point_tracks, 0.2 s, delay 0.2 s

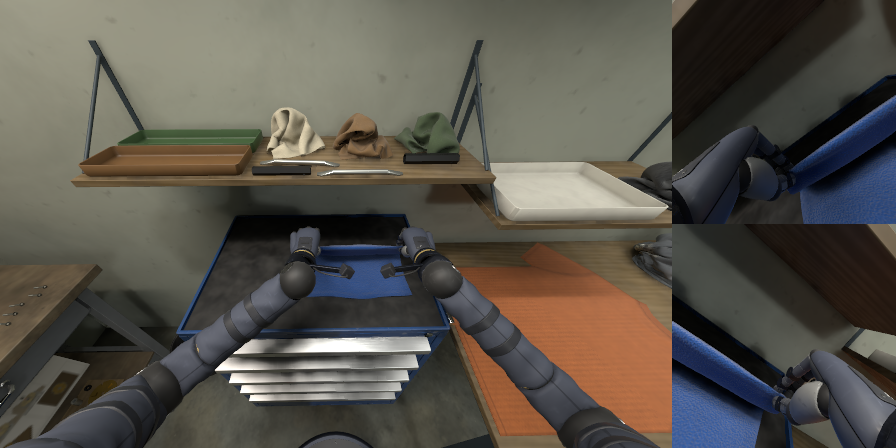R 196 68 665, 0 29 96, 0 -96 29, 0, tips 16 39 125, 23 54 127, 4 53 126, -12 47 122, -27 49 109. L -63 68 666, 0 29 96, 0 96 -29, 0, tips 15 -38 125, 20 -53 126, 5 -51 127, -12 -47 122, -28 -49 109. Base. Head 0 41. Camera 1534, 0 -75 -66
0: (414.8, 236.2, 0.550)
1: (401.3, 249.2, 0.662)
2: (400.8, 242.5, 0.668)
3: (0.016, 0.039, 0.125)
4: (0.023, 0.054, 0.127)
5: (0.004, 0.053, 0.126)
6: (-0.012, 0.047, 0.122)
7: (-0.027, 0.049, 0.109)
10: (309.6, 236.7, 0.551)
11: (313.7, 249.3, 0.663)
12: (313.9, 242.7, 0.669)
13: (0.015, -0.038, 0.125)
14: (0.020, -0.053, 0.126)
15: (0.005, -0.051, 0.127)
16: (-0.012, -0.047, 0.122)
17: (-0.028, -0.049, 0.109)
base: (0.000, 0.000, 0.000)
head: (0.001, 0.722)

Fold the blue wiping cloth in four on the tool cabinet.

0: (415.5, 249.7, 0.541)
1: (401.5, 258.7, 0.654)
2: (401.0, 251.9, 0.659)
3: (0.018, 0.062, 0.115)
4: (0.020, 0.040, 0.121)
5: (0.005, 0.046, 0.122)
6: (-0.012, 0.048, 0.122)
10: (308.9, 249.5, 0.541)
11: (313.3, 258.6, 0.655)
12: (313.4, 251.8, 0.660)
13: (0.017, -0.062, 0.116)
14: (0.019, -0.039, 0.120)
15: (0.005, -0.041, 0.122)
